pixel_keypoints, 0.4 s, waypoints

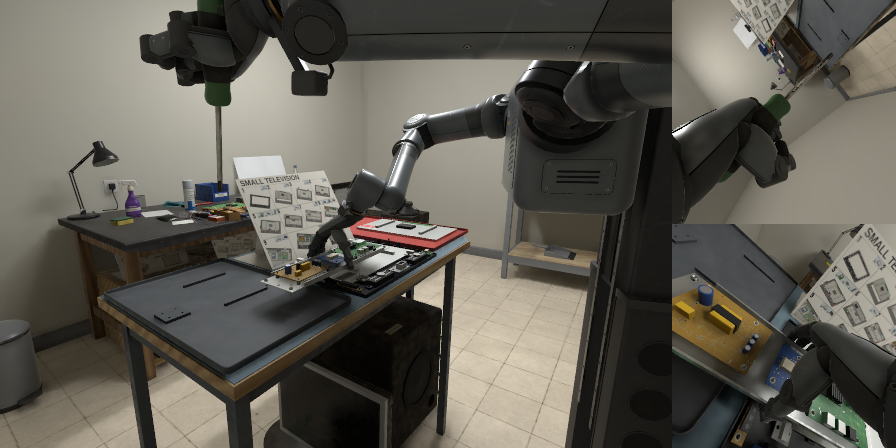R -10 98 949, 6 98 18, -78 -7 62, 96, tips 16 -10 122, 30 111 119, 6 110 124, -19 113 117. L -191 -163 364, -98 16 -9, 11 8 -99, 0, tips 23 -35 94, 25 -44 66, 6 -38 65, -13 -38 60. Base. Camera 370, -1 -98 -22

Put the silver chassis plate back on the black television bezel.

R502480552520547556489540547t501529502i501480505m500483502r500496502 L430234498306250498314260498t500499500i500499498m500501494r500500500 B500500500
